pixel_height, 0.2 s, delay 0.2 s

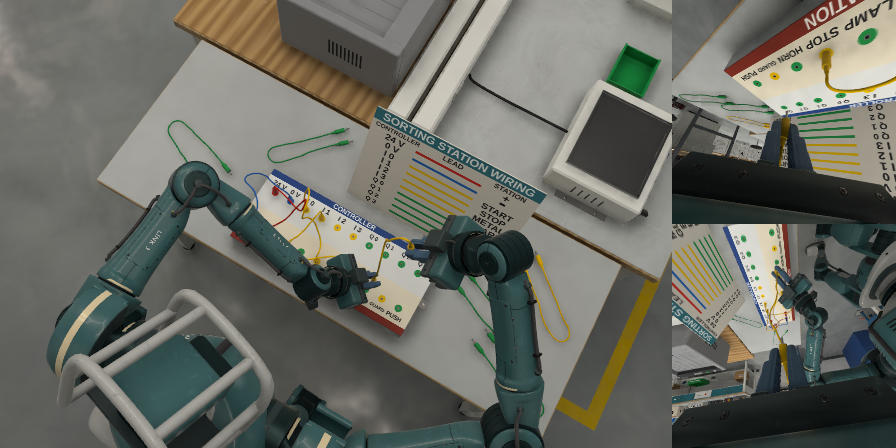R 145 1006 253, -48 84 25, -46 0 -89, 10. L 95 1352 268, 64 74 18, -27 0 96, 11. Base. Camera 1511, 1 96 28, 100 -1 0

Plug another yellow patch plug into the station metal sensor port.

R414248467501500501490 L367279168499497502489
